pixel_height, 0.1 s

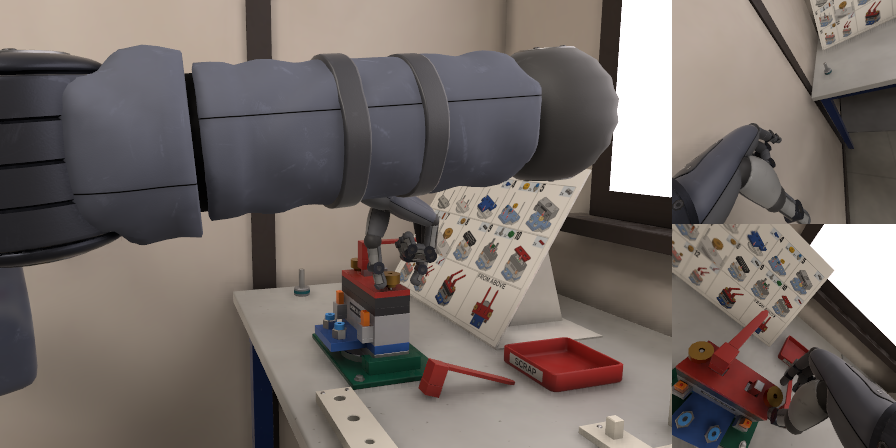R 85 175 719, 0 100 0, 95 0 31, 22, tips 15 19 125, 15 68 125, 6 43 74, -10 40 66, -21 39 59. L -490 123 987, 0 100 0, -60 0 -80, 72, tips 15 12 123, 16 -105 124, 6 -44 74, -10 -40 66, -21 -39 60. Base. Camera 308, 0 15 99, 100 0 0

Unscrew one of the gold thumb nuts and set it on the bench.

R401277133500508500492t499509499i500501500m500500500r500500500l499500500 L058211186500500500499t500500500i500500500m500500500r500500500l501500500 B500500500
